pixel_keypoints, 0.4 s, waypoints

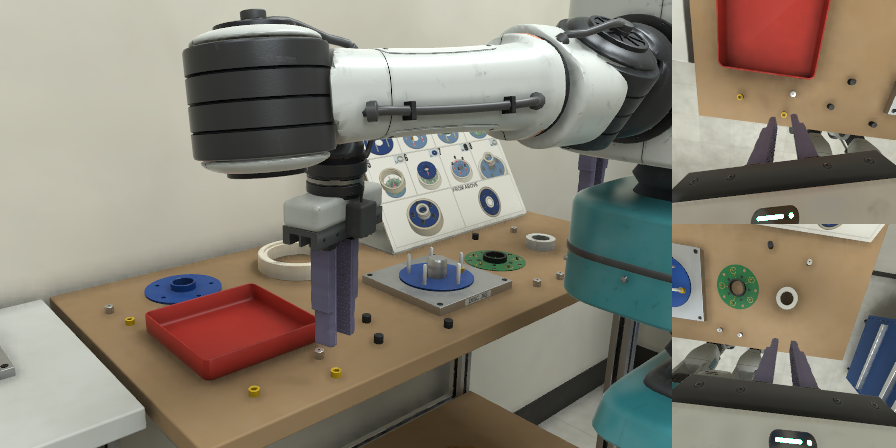R 446 -65 1135, 0 96 28, 77 -18 61, 22. L -1 122 758, 0 96 29, 57 -24 79, 27. Base. Camera 1236, 0 -96 -29

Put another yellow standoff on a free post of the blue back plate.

R759341500 L499568517 B500500500
